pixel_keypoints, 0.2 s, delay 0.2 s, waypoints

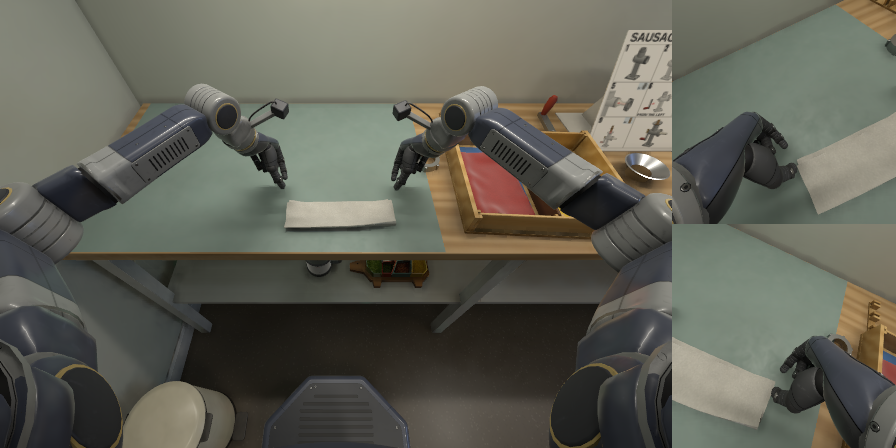R 145 -106 685, -30 76 58, -1 -61 79, 14, tips 15 27 124, 15 67 125, 6 44 74, -10 40 66, -22 39 59. L -129 -109 684, 30 76 58, -1 61 -79, 14, tips 15 -27 124, 15 -67 125, 6 -44 75, -10 -40 66, -22 -39 60. Base. Head 0 55. Camera 1432, 0 -57 -82

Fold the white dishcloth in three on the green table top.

R574370490558446499552431503t500499500i500500500m500500499r500500500l501500499 L432368489447445497452429502t500501500i500499500m500500500r500500500l500499499 B501500500
